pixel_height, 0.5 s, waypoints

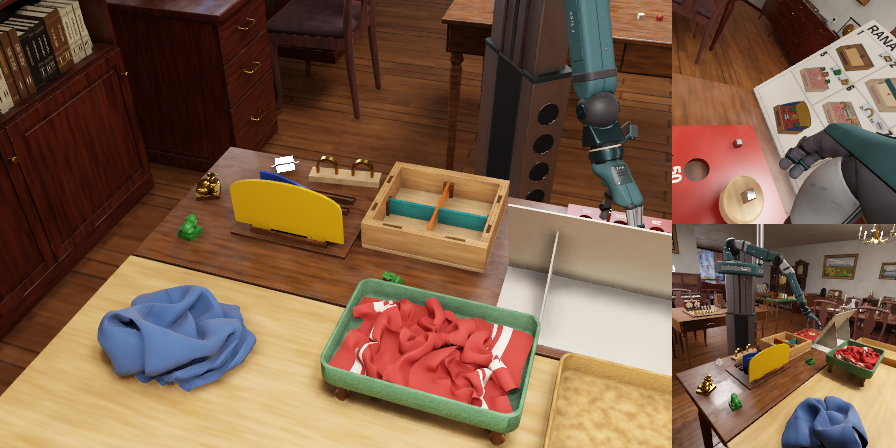R 515 896 1092, 1 100 0, 26 0 -96, 75, tips 15 1 125, 21 91 125, 4 92 126. Base. Camera 972, -3 62 78, 100 5 0

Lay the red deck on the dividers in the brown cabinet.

R622227070500498499500t500500500i500500500m500500500 B500500500
